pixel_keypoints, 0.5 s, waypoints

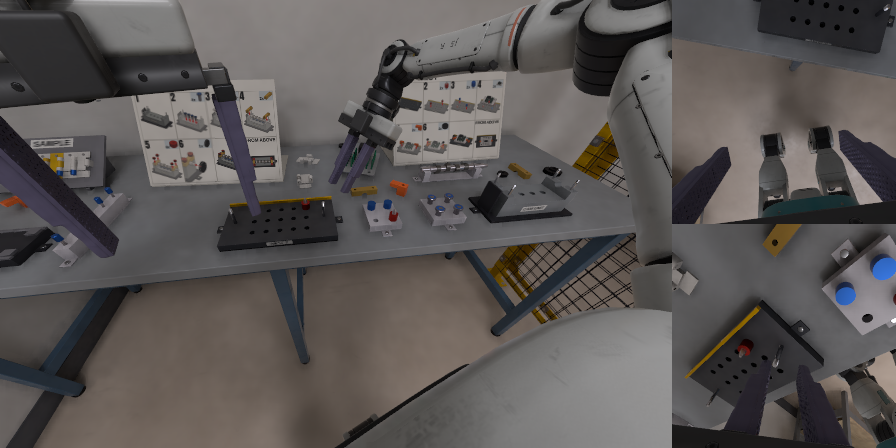R 10 -98 536, -43 80 42, 69 59 -42, 31. L -159 -5 235, 0 73 68, 90 -30 32, 128. Base. Head -26 43. Camera 405, 0 -73 -68

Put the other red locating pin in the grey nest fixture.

R551358429526435451547443480 L268297500 B500500500 E501500
